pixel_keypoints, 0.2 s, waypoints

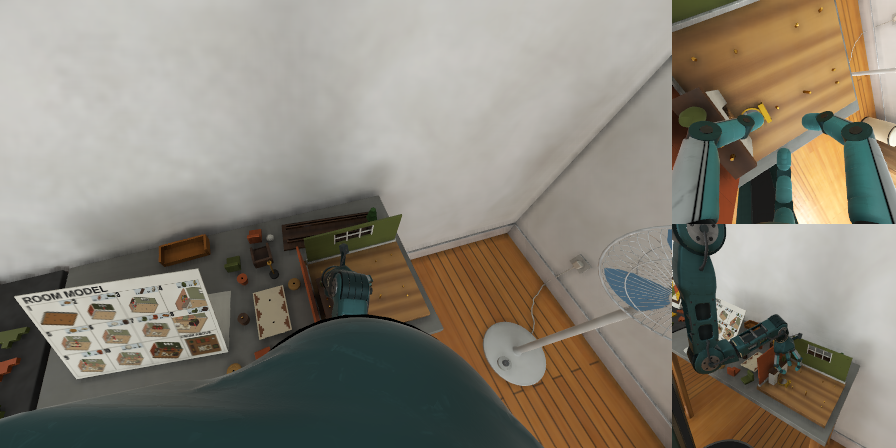R 50 196 810, 32 41 85, 76 42 -49, 51, tips 0 -36 152, 29 16 151, -28 16 152. Base. Camera 922, 0 -55 -83

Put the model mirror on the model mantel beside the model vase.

R504593568508595560528619554t500499500i503502501m496503501 B500500500
